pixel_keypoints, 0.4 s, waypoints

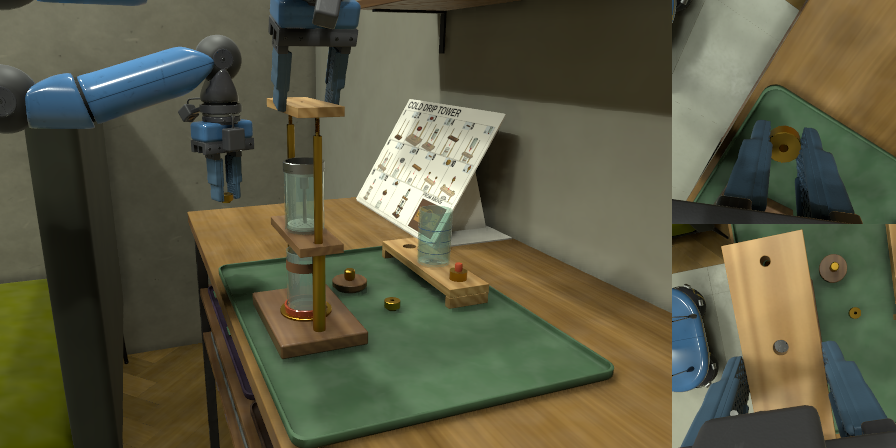R -37 -158 713, -12 81 58, 94 -9 33, 57. L -192 -55 990, 0 96 29, 74 -19 64, 22. Base. Camera 378, 0 -96 -29

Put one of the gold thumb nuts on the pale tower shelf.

R476164501443313504494311498 L386348500394450493384452507 B500500500
